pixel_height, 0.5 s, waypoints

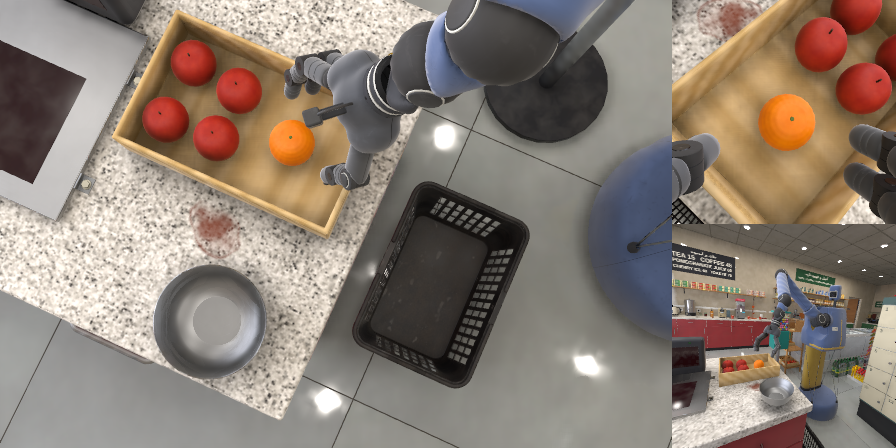R -25 844 227, -42 91 1, -29 -15 94, 93, tips 0 -59 177, 15 57 178, -15 57 178. Camera 965, 0 99 13, 100 0 0

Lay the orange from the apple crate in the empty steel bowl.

R300137061500500500501t500501500i500499500m500499500
